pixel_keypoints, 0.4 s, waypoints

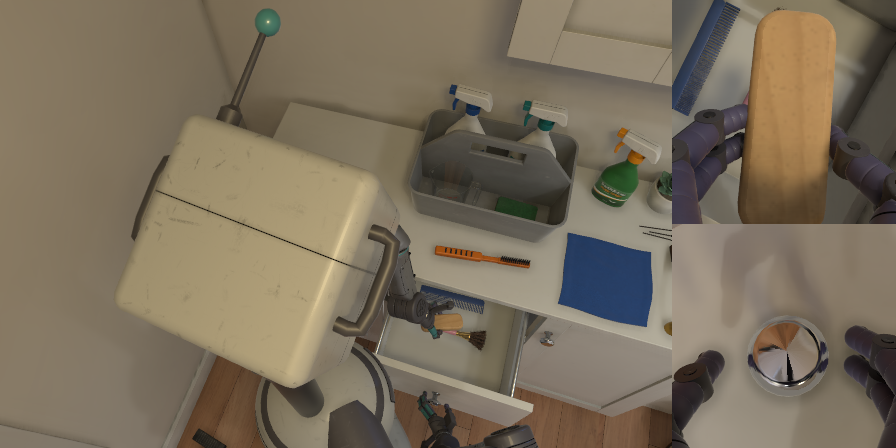R 233 419 1247, -1 -43 90, -87 -45 -22, 54, tips 0 -33 96, 8 32 96, -8 33 97. L 231 222 1204, 51 35 79, 9 89 -45, 29, tips 0 22 95, 8 -19 96, -8 -19 97. Camera 1973, -7 -47 -88

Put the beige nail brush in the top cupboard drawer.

R607825500t500500500i500500500m500500500 L586666596608699582609679576t500470486i500526488m500527488
